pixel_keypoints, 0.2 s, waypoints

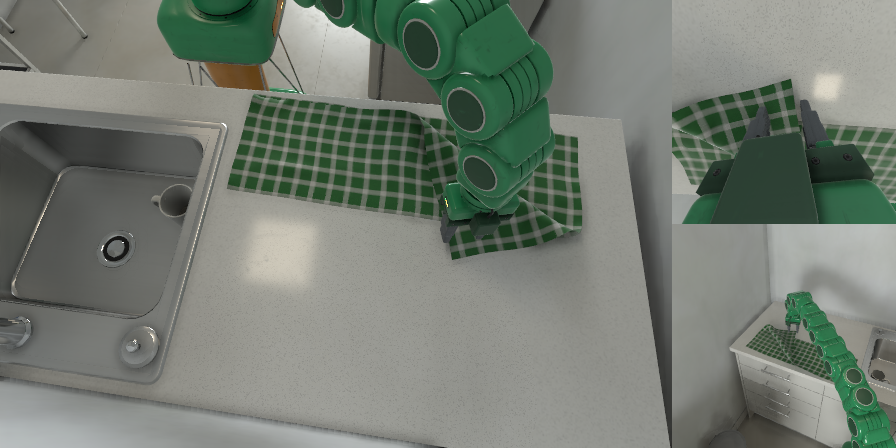R 214 12 643, 6 45 89, -99 11 1, 45. Camera 1564, -5 -35 -93

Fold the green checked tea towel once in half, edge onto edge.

R643455512642505510604512510
